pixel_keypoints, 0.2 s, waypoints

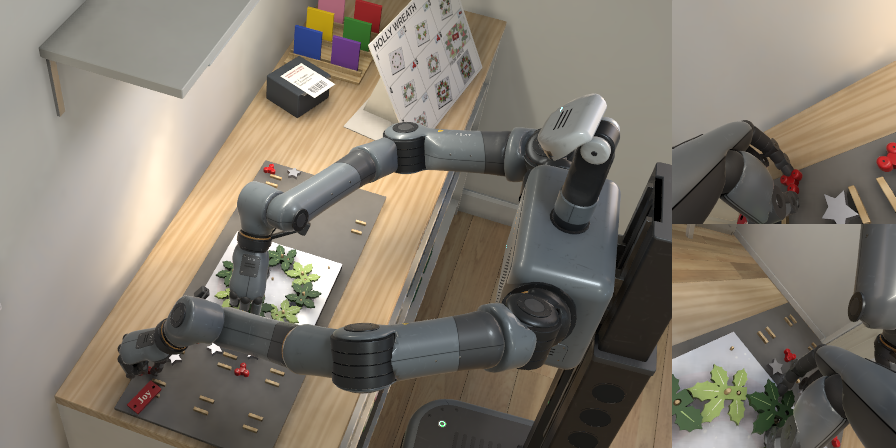R -165 161 1778, -15 59 80, -13 79 -60, 22, tips 16 18 123, 26 70 124, 6 44 66, -13 40 58. L -357 271 1705, -7 67 73, 100 9 1, 7, tips 16 -30 123, 25 -63 125, 6 -45 64, -14 -43 57. Base. Camera 1486, 7 -68 -73

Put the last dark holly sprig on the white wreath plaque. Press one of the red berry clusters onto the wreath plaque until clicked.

R416562502417610497411625502t502512498i499489497m500500497r500501499 L304658500315715500305713500t502489497i499512496m500500500r500500500 B500500500
